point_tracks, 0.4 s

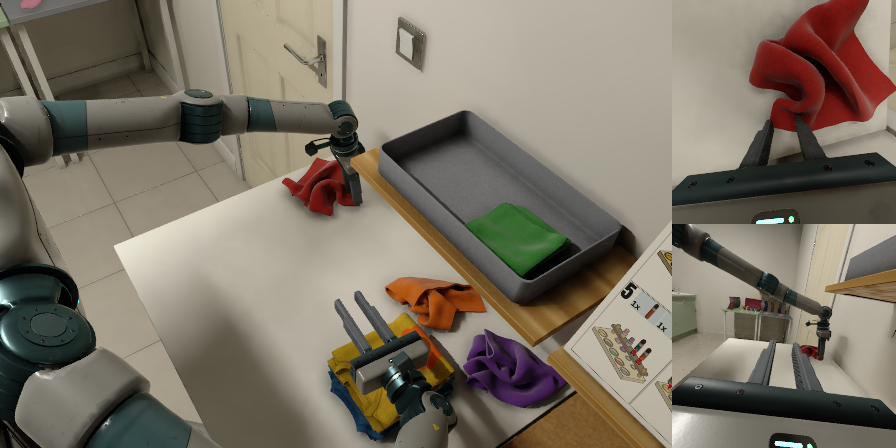R 26 146 1087, -46 -62 63, 89 -33 32, 30. L 48 -79 1582, 15 64 75, -37 -67 65, 40. Base. Camera 1115, 0 -69 -73
0: (382.2, 352.0, 1.011)
1: (336.9, 307.6, 1.079)
2: (360.7, 297.4, 1.095)
10: (347.1, 161.0, 1.492)
11: (348.6, 186.4, 1.602)
12: (357.3, 200.6, 1.563)
base: (0.000, 0.000, 0.000)

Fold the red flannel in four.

0: (382.0, 351.9, 1.011)
1: (336.7, 307.5, 1.079)
2: (360.5, 297.2, 1.095)
10: (347.1, 161.2, 1.494)
11: (348.7, 186.8, 1.603)
12: (357.0, 200.3, 1.566)
